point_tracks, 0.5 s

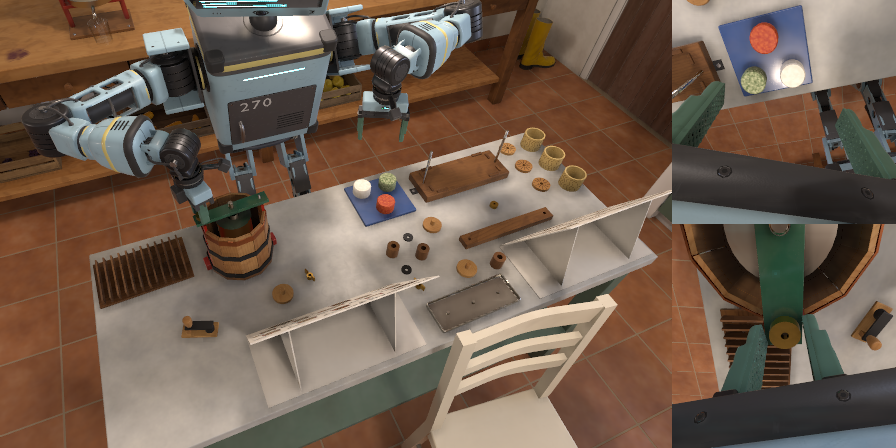R -337 -26 1136, -3 63 78, 63 61 -47, 33. L 120 -238 1223, -3 63 78, -100 -6 1, 100. Base. Camera 1094, 3 -63 -78
0: (188.8, 178.6, 1.043)
1: (194.3, 206.3, 1.149)
2: (204.8, 219.0, 1.124)
10: (384.8, 96.5, 1.130)
11: (357.5, 133.0, 1.224)
12: (402.1, 135.4, 1.223)
base: (0.000, 0.000, 0.000)

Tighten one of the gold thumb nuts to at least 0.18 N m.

0: (188.7, 178.4, 1.042)
1: (196.5, 210.7, 1.138)
2: (202.4, 214.2, 1.132)
10: (384.7, 96.5, 1.130)
11: (357.4, 133.0, 1.224)
12: (402.0, 135.5, 1.223)
